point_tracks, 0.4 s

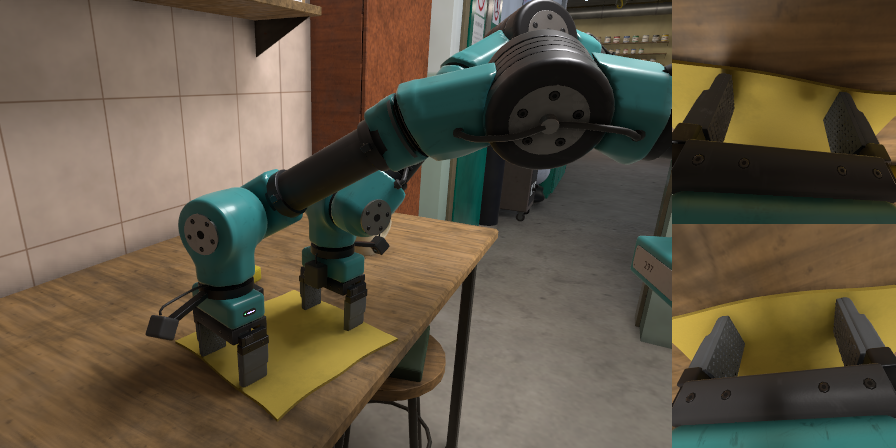R -7 142 749, -2 95 30, 73 22 -65, 86. L -142 181 615, -1 95 30, -72 -21 66, 87. Camera 382, 0 -95 -31
0: (331.8, 240.4, 0.713)
1: (308.6, 297.9, 0.784)
2: (355.0, 319.8, 0.715)
10: (224.9, 275.2, 0.579)
11: (209.9, 340.9, 0.650)
12: (254.3, 373.0, 0.580)

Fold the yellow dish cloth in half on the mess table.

0: (331.8, 242.5, 0.714)
1: (308.6, 299.8, 0.785)
2: (354.9, 321.8, 0.716)
10: (225.4, 280.4, 0.581)
11: (210.4, 345.3, 0.652)
12: (254.7, 377.8, 0.582)
